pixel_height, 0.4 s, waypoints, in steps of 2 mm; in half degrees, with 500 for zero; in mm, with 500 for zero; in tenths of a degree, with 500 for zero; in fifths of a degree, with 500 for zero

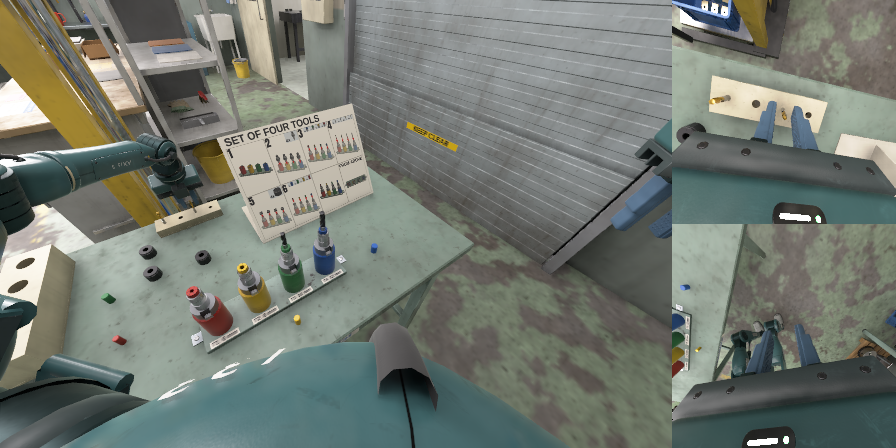R 391 214 209, 0 100 0, 95 -1 -32, 31. L -446 469 548, -17 95 24, 83 1 56, 22. Base. Head 12 46. Camera 1317, 0 72 70, 100 0 0

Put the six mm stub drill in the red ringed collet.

L188201424500500500478 E500500
